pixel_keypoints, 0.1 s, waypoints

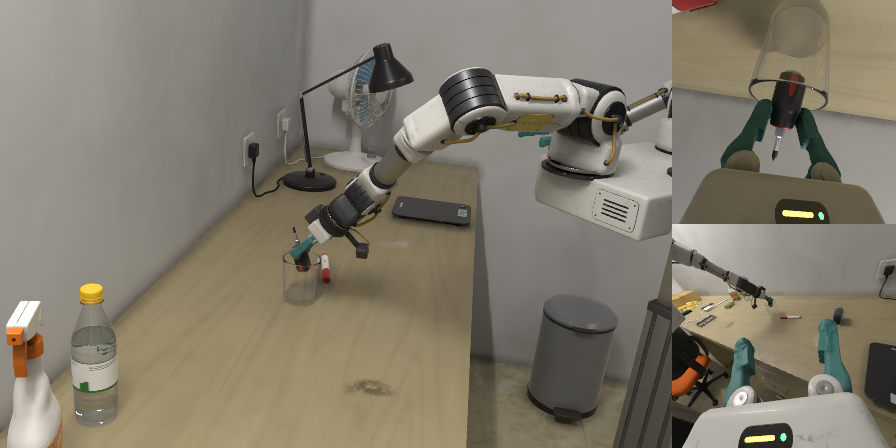R 482 -213 1783, -93 13 -35, -37 -38 85, 72. L -70 51 1498, -65 56 51, -43 29 -86, 26. Camera 691, 8 -93 -35

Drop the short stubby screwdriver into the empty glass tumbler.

R735363500706377500684361500 L503486499459541496471529503
